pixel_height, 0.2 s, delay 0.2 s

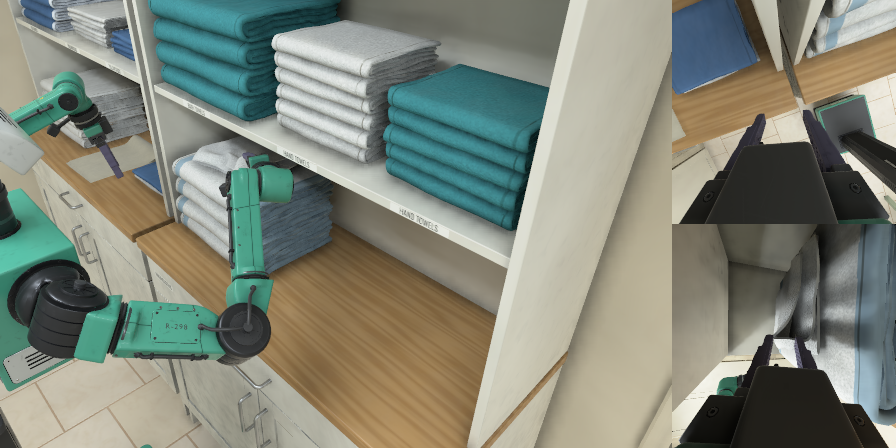R -200 547 1085, -36 26 89, 13 96 -23, 31. L -572 626 1223, 23 97 12, 48 -1 -88, 55. Camera 810, 0 55 84, 100 0 0

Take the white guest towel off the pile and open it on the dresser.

R244161259500500500500 L115167184
